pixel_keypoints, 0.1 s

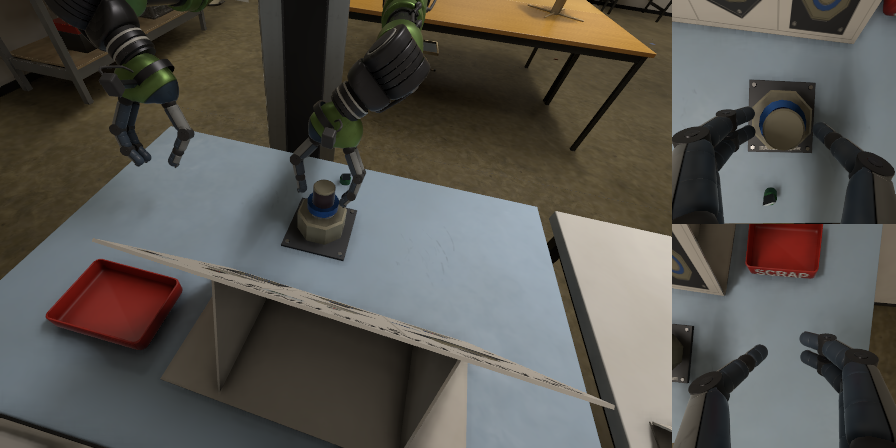R -301 -115 539, -10 89 44, -99 -10 -4, 35, tips 0 -27 145, 12 25 147, -12 25 147. L -21 -60 579, -19 86 48, -96 -27 11, 64, tips 0 41 145, 12 -40 146, -12 -39 147. Base. Camera 1316, 9 -66 -75

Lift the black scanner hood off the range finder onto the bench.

R311282500t500500499i500500500m500500500 L502348513465437502510458495t500500500i500499500m500500500 B500500500
